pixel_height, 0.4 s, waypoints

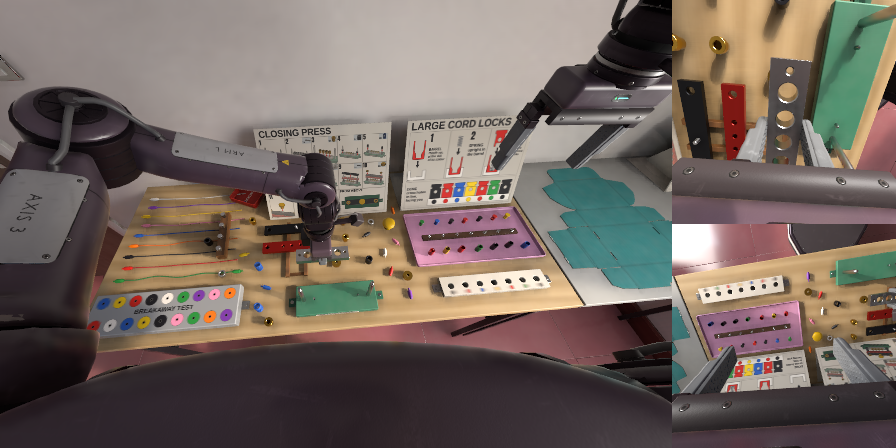R 312 243 280, 0 100 0, -100 0 -3, 110. L -38 577 285, 0 100 0, 9 0 -100, 36. Base. Head -2 56. Camera 688, 0 83 55, 100 0 0

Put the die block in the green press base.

R538158446500500500500 L330252122500500499464 B500500500 E499500
